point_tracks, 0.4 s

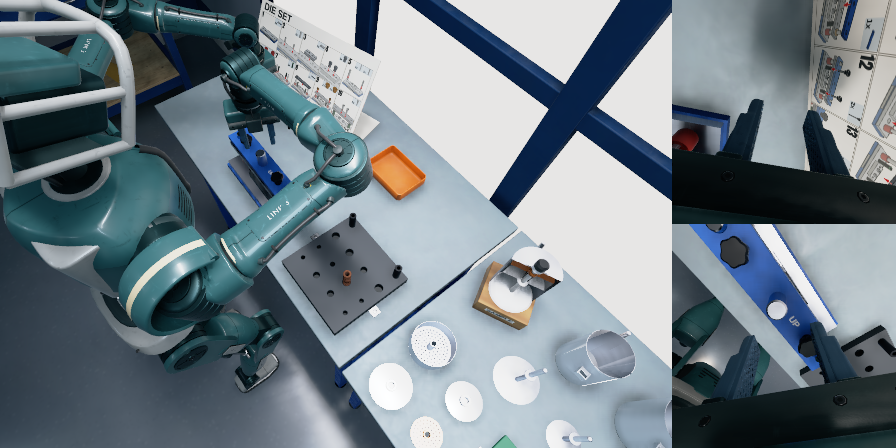R -181 -198 932, -1 47 88, 97 -20 11, 50. L -223 -379 1158, 0 47 88, 80 -53 29, 40. Base. Camera 1808, 1 -48 -88
0: (248.9, 102.0, 0.826)
1: (243.6, 142.2, 0.928)
2: (273.0, 137.0, 0.936)
10: (251.9, 59.8, 1.053)
11: (267.9, 89.7, 1.167)
12: (250.5, 98.4, 1.150)
base: (0.000, 0.000, 0.000)

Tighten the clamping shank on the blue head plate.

0: (258.8, 89.8, 0.749)
1: (251.8, 135.1, 0.850)
2: (283.8, 129.6, 0.858)
10: (252.0, 59.8, 1.052)
11: (268.0, 89.6, 1.167)
12: (250.6, 98.4, 1.150)
